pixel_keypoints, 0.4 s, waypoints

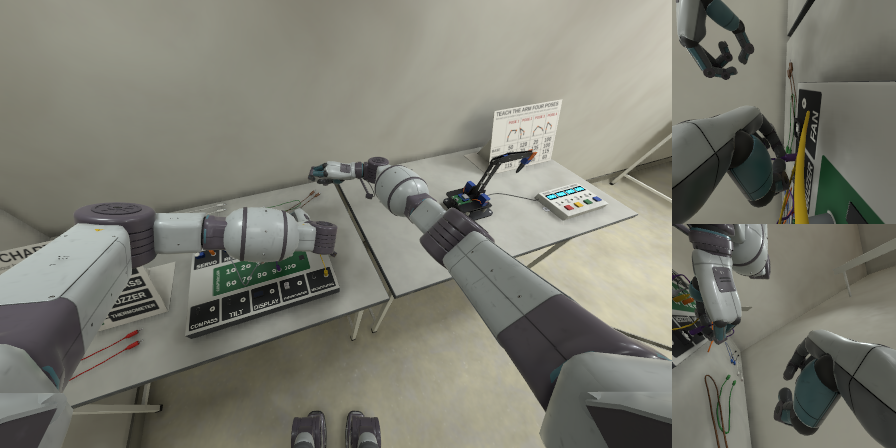R -86 -177 904, -78 14 61, -63 -20 -75, 5, tips 24 40 133, 27 77 136, 9 54 93. L -201 23 845, -80 31 50, -3 82 -56, 0, tips 21 -50 131, 29 -66 134, 9 -56 79. Base. Head 0 51. Camera 740, 0 -63 -77

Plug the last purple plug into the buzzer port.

R501421503480435503476432503i500500500m500500499 L469494505446513503447506503t505486493i502516491m500500500 B500500500 E500499
